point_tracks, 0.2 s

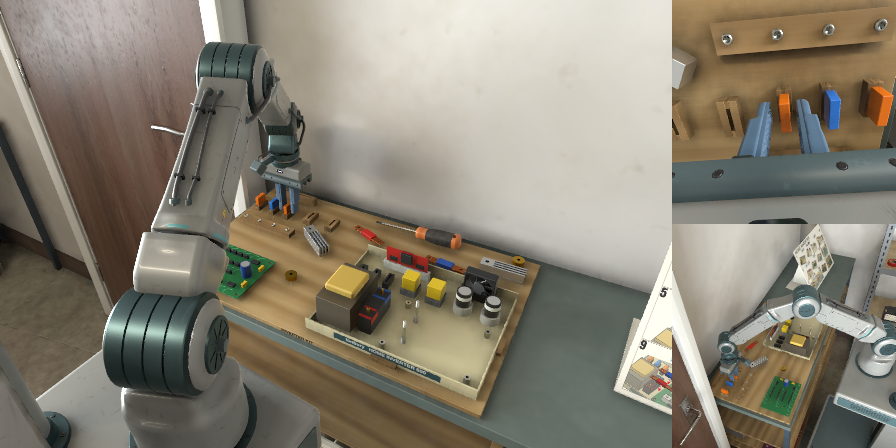R -113 -44 1218, 2 82 57, -87 -27 42, 23. Base. Camera 702, -2 -82 -57
0: (284.1, 160.4, 1.149)
1: (295.3, 207.2, 1.209)
2: (280.6, 202.6, 1.227)
base: (0.000, 0.000, 0.000)

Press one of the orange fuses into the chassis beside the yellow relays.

0: (284.0, 160.5, 1.149)
1: (291.3, 206.0, 1.214)
2: (284.5, 203.8, 1.222)
